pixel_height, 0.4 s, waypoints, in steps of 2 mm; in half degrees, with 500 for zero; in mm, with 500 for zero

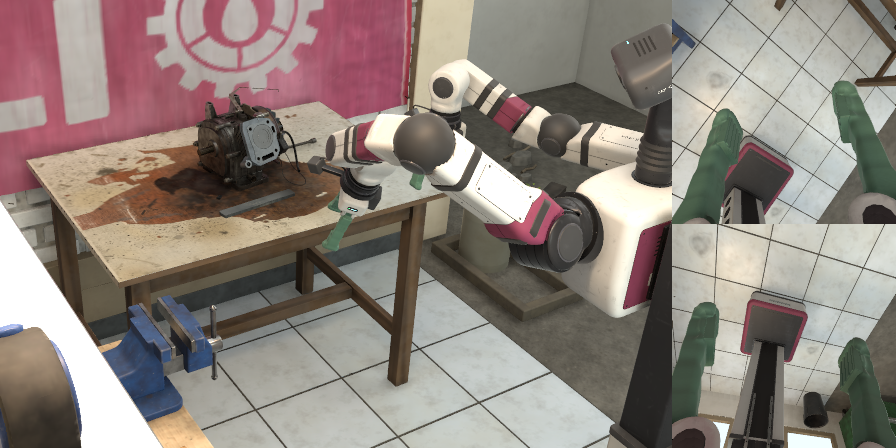R 255 901 1768, 0 100 0, 85 0 53, 100. L 38 878 1515, -31 88 36, 9 -35 93, 77. Camera 1983, 2 50 87, 100 -5 0

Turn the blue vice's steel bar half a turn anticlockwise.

R437176541500500500500 L308234537554490500497
